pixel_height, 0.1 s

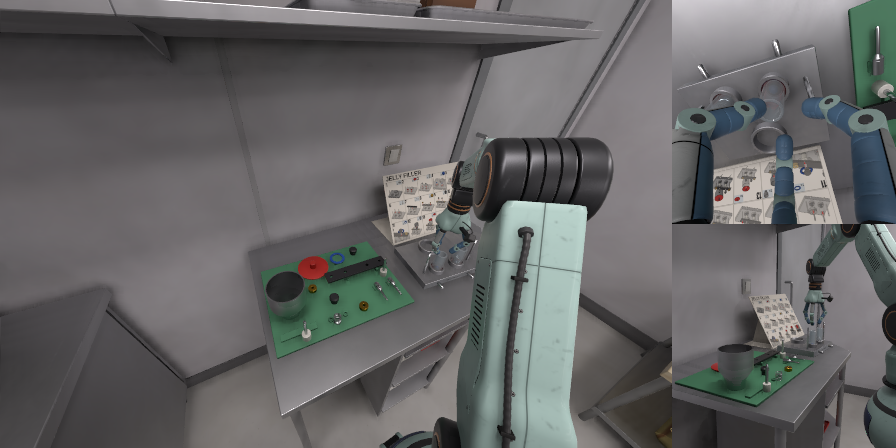R 352 503 543, 1 100 0, -89 1 45, 38, tips 0 -27 146, 23 14 146, -23 14 146. Base. Camera 665, 0 60 80, 100 0 0

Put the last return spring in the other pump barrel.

R431250162499488501500t500500500i500501500m500500500 B500500500
